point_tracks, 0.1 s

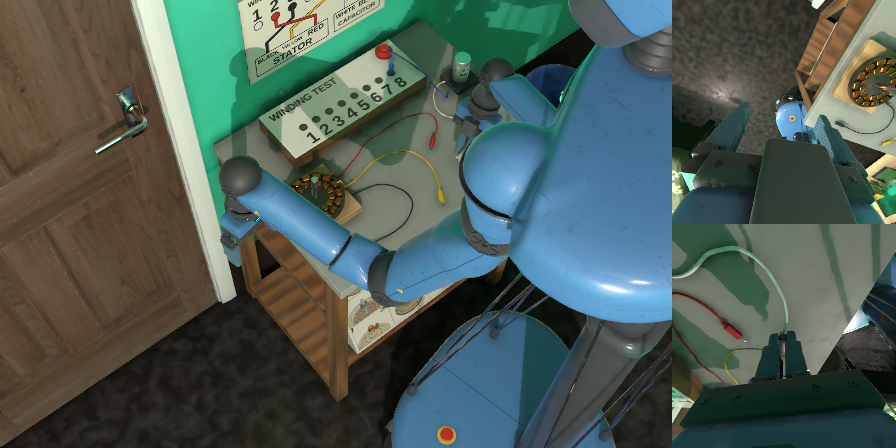R 295 -171 1998, -20 64 74, 81 53 -24, 11. L -163 33 1698, 1 51 86, 65 -66 39, 94. Base. Camera 1675, -1 -51 -86
0: (479.9, 110.2, 1.909)
1: (457.3, 145.2, 2.002)
2: (468.6, 152.1, 1.994)
10: (245.4, 207.6, 1.595)
11: (271.2, 220.8, 1.720)
12: (231.4, 259.6, 1.676)
base: (0.000, 0.000, 0.000)

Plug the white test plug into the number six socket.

0: (470.7, 102.6, 1.879)
1: (450.9, 133.3, 1.981)
2: (458.6, 137.4, 1.979)
10: (245.4, 207.7, 1.594)
11: (271.2, 220.9, 1.719)
12: (231.4, 259.8, 1.675)
